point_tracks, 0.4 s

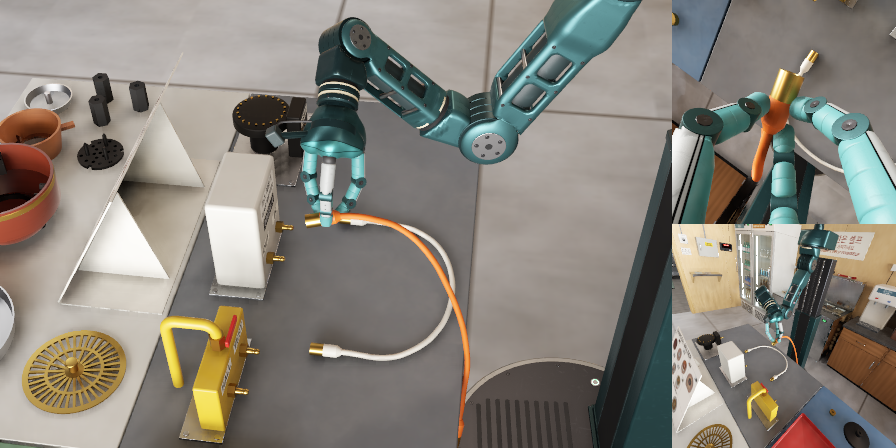R -10 -23 1420, -7 91 41, 14 -40 91, 18, tips 0 -21 157, 12 7 156, -15 9 156. Base. Camera 2070, -3 -72 -69
0: (333.6, 130.9, 1.371)
1: (326.1, 212.5, 1.402)
2: (329.8, 202.7, 1.437)
3: (0.000, -0.021, 0.157)
4: (0.012, 0.007, 0.156)
5: (-0.015, 0.009, 0.156)
base: (0.000, 0.000, 0.000)

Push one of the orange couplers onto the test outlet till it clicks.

0: (334.5, 123.0, 1.366)
1: (327.7, 203.6, 1.403)
2: (330.2, 197.9, 1.424)
3: (0.000, 0.010, 0.141)
4: (-0.004, -0.002, 0.148)
5: (-0.002, 0.001, 0.150)
